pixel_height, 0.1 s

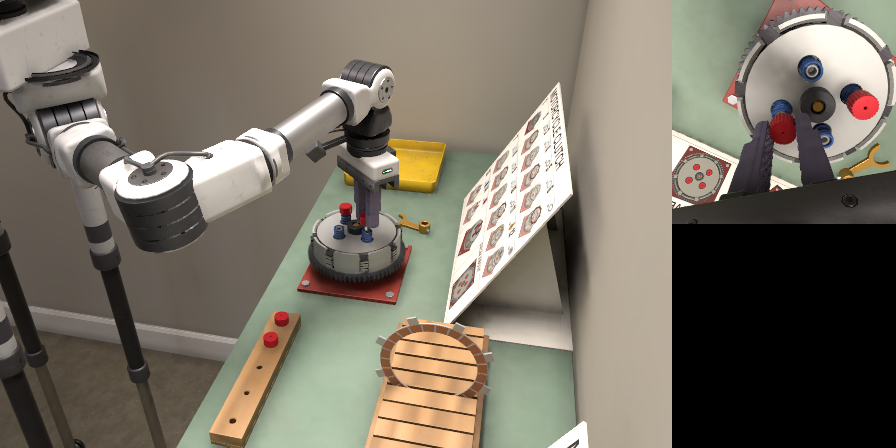R 35 557 920, 0 100 0, -50 0 86, 20. Base. Camera 685, -2 53 85, 100 3 0

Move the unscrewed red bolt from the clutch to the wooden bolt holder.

R365204150500503500480
